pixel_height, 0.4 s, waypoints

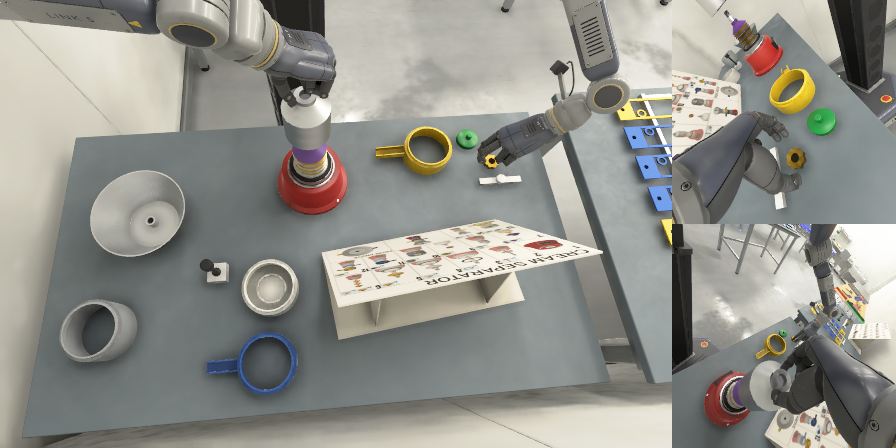R -38 465 382, 0 100 0, 89 0 46, 19, tips 13 22 124, 15 67 126, 6 45 63, -10 43 56, -22 42 51. L 406 744 442, 0 100 0, 98 1 21, 61, tips 15 -9 125, 24 -85 126, 6 -85 125, -10 -40 66, -22 -39 60. Base. Camera 791, 2 94 33, 100 -2 0

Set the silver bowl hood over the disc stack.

R303091326500500500485t503518496i503483495r500499500l500500500 L496153048500500500499t500500500i500500500m500500499r499500500l500500500 B500500500
